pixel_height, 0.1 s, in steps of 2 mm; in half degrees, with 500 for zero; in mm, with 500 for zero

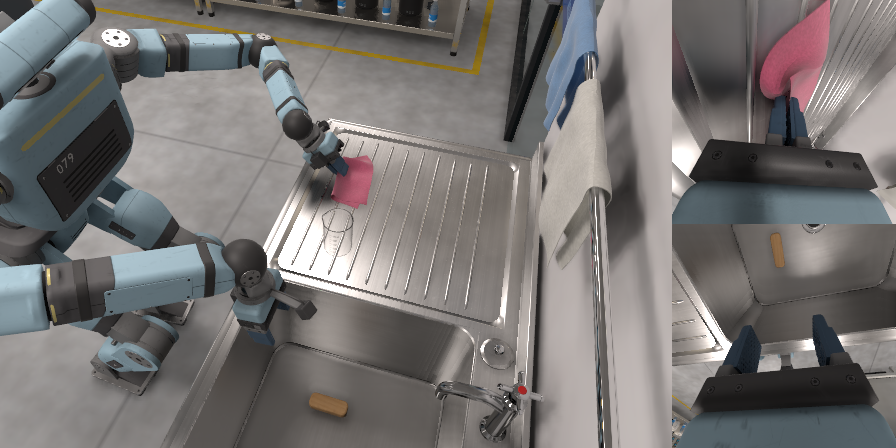R -116 806 446, 17 98 -5, -29 0 -96, 65. L 19 913 964, 66 73 -18, 70 -69 -19, 2. Camera 1831, 0 76 65, 100 0 0

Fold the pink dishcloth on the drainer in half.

R270320512 L346167463503500509503
